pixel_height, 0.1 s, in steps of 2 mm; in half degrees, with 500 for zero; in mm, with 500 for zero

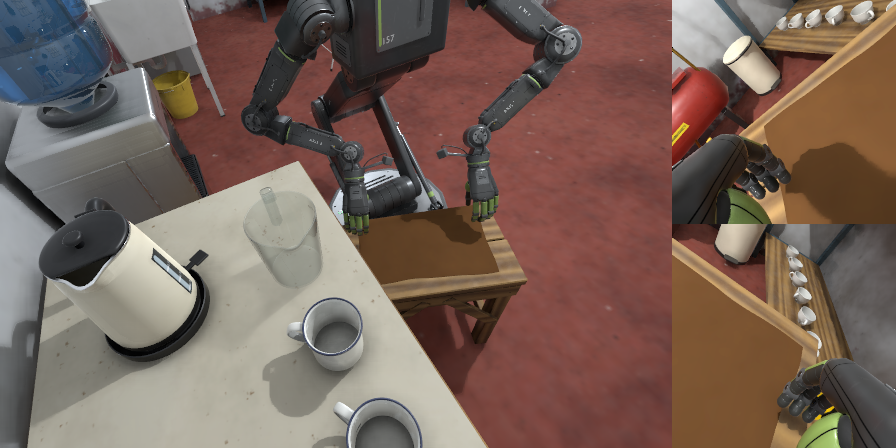R -13 837 711, 1 100 0, -1 0 -100, 52, tips 15 13 125, 21 81 125, 4 81 125, -12 81 122, -28 83 109. L 324 837 727, 1 100 -1, -8 1 100, 52, tips 15 -13 125, 21 -80 125, 4 -80 125, -12 -80 122, -27 -83 109. Camera 1375, -9 76 65, 99 12 0

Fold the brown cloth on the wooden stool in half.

R363223266500499500501t500499500i500501500m500500500r500499500l500500500 L471210266500501500499t500500500i500500500m500500500r499500500l500500500
